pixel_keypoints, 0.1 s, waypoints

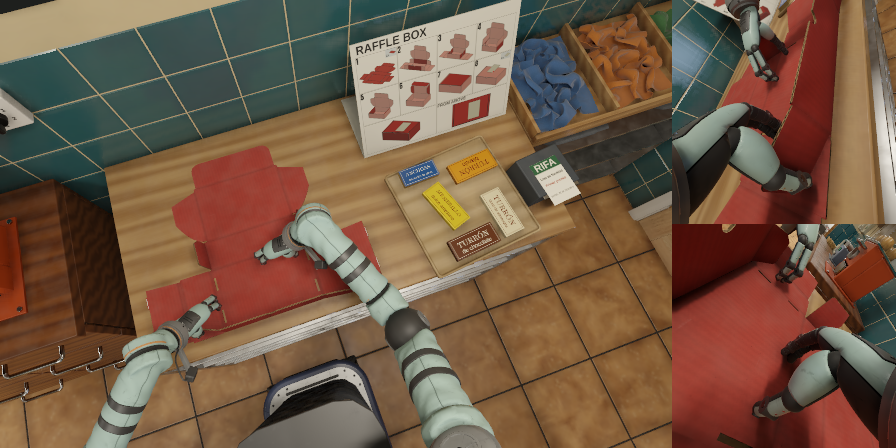R -139 83 1016, -1 29 96, -98 18 -6, 65, tips 13 1 105, 18 80 106, 4 77 105. L -296 223 960, 0 30 95, -46 85 -27, 53, tips 13 -6 104, 17 -71 105, 3 -72 105. Base. Camera 1010, 1 -30 -95

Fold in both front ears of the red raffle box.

R439531511463544509426554509t500498500i500499500m499503501 L360621501367647503385612499t500499500i500500500m500500500 B500500500
